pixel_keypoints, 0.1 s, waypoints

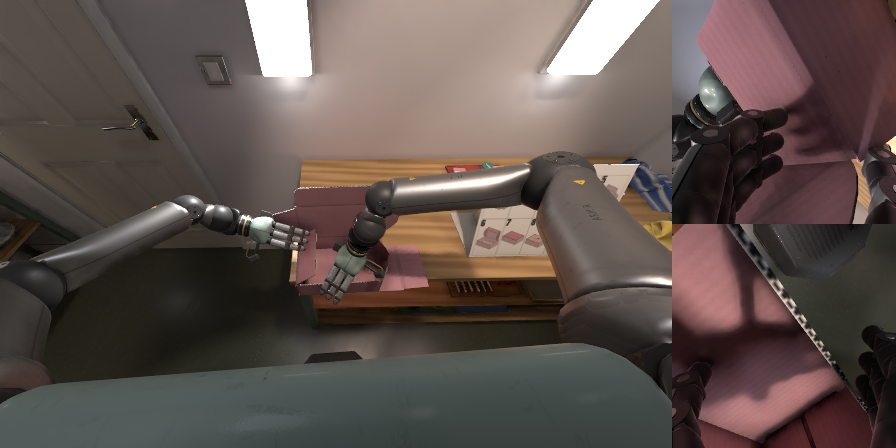R 15 161 679, -27 67 70, -45 55 -70, 125, tips 0 -72 145, 23 71 147, 0 71 146, -23 70 146. L -101 48 661, 94 27 20, -20 0 98, 68, tips 0 78 143, 23 -6 146, 0 -8 147, -23 -7 147. Base. Head -4 54. Camera 1502, 0 -59 -81

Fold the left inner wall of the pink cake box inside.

R517543516514554515493606504t500495498i500500500m500500500r500494502 L431507475468523496475528526t500495502i500499501m500500500r500500500 B500500500 E504499
